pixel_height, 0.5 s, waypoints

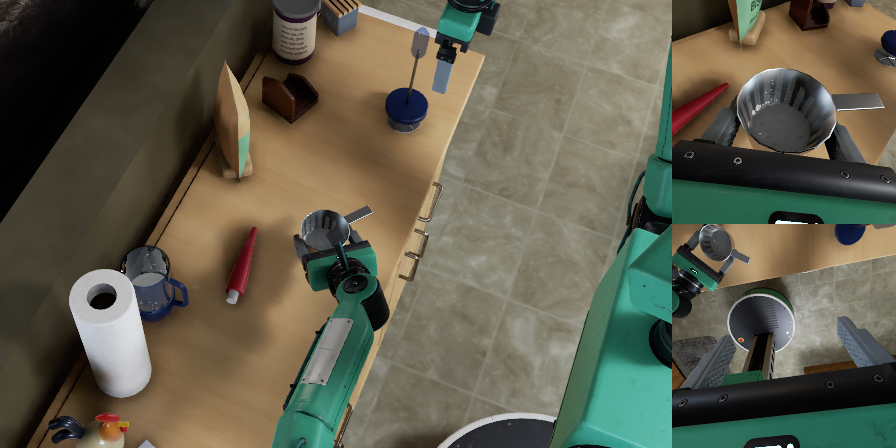R 251 1091 959, 0 100 0, 37 0 93, 110. L 83 1453 857, -27 47 84, 95 1 30, 79. Camera 1542, 6 85 52, 100 -7 0

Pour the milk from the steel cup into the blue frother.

R452055451500500500500 L329254026501508499490
